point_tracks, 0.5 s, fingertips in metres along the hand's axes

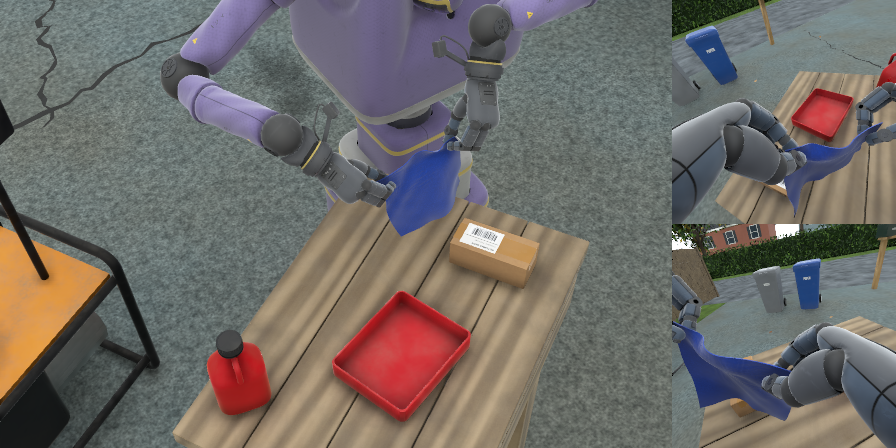R 84 -65 1515, 74 17 65, 38 69 -61, 0, tips 27 32 106, 26 47 105, 7 47 105. L 208 -141 1495, -36 64 68, -31 -77 56, 0, tips 27 -32 105, 26 -46 105, 7 -46 105. Camera 2112, -6 -65 -75
0: (332.5, 171.5, 1.437)
1: (380.9, 182.1, 1.521)
2: (385.6, 189.7, 1.509)
3 thumb: (0.027, 0.032, 0.106)
4 index: (0.026, 0.047, 0.105)
5 middle: (0.007, 0.047, 0.105)
10: (488.7, 89.7, 1.413)
11: (452.9, 137.1, 1.501)
12: (457.4, 145.4, 1.490)
13 thumb: (0.027, -0.032, 0.105)
14 index: (0.026, -0.046, 0.105)
15 middle: (0.007, -0.046, 0.105)

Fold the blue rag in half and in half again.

0: (333.4, 181.3, 1.403)
1: (367.3, 198.4, 1.505)
2: (373.0, 206.2, 1.495)
3 thumb: (0.027, 0.038, 0.103)
4 index: (0.026, 0.041, 0.102)
5 middle: (0.007, 0.041, 0.102)
10: (488.4, 121.3, 1.446)
11: (443.0, 162.7, 1.524)
12: (447.0, 171.3, 1.514)
13 thumb: (0.027, -0.037, 0.103)
14 index: (0.026, -0.042, 0.103)
15 middle: (0.007, -0.042, 0.102)
